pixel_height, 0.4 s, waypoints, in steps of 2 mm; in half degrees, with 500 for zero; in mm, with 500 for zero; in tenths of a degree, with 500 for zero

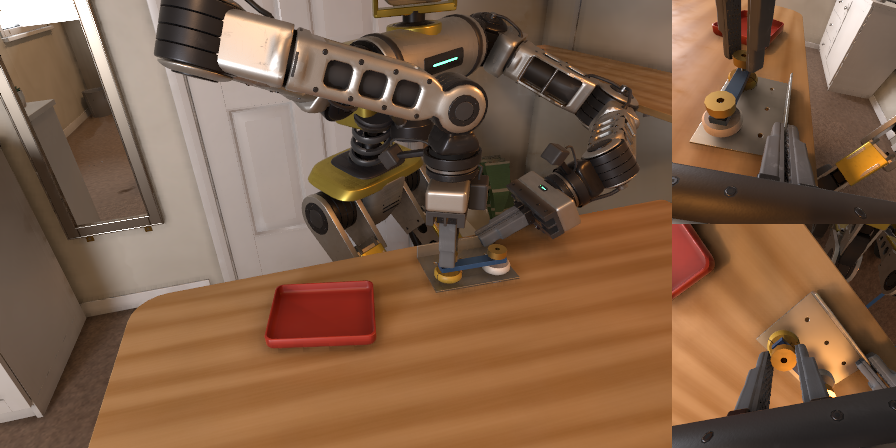R 126 359 510, 1 100 0, 33 0 94, 25. L 201 387 586, -88 45 -13, -15 0 99, 3. Base. Camera 1189, -5 51 86, 100 9 0

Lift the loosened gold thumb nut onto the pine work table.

R448250416500500500496 L485235401500500500498 B500500500
